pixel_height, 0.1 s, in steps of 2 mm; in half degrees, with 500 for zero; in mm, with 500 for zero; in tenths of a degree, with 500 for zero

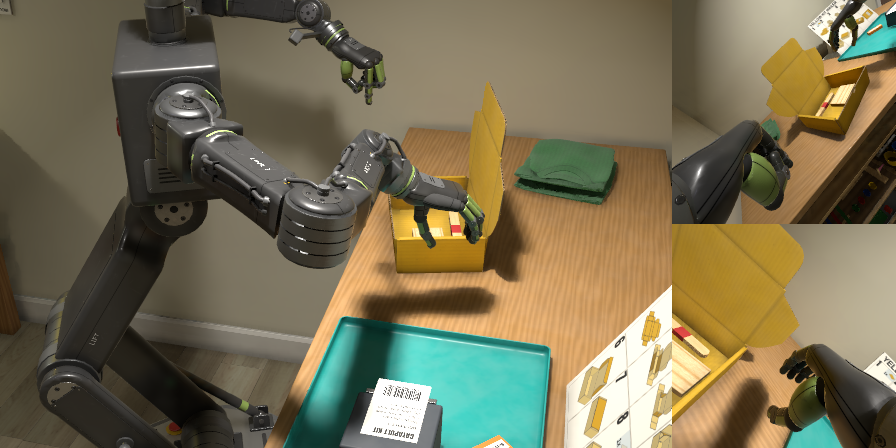R 179 755 1247, 21 98 2, 97 -21 13, 49, tips 14 15 124, 21 79 126, 4 79 126, -13 80 122, -27 82 110. L 58 710 1754, 22 97 -15, -80 26 54, 0, tips 21 -44 81, 18 -48 125, 6 -43 74, -10 -40 67, -22 -38 60. Base. Camera 1732, -1 50 86, 100 2 0

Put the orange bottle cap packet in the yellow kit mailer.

R454248492499495504509t500495500i500504500m500504500r500505500l500504500 L367098511500500500500t500500500i500500500m500500500r500500500l500500500 B500500500
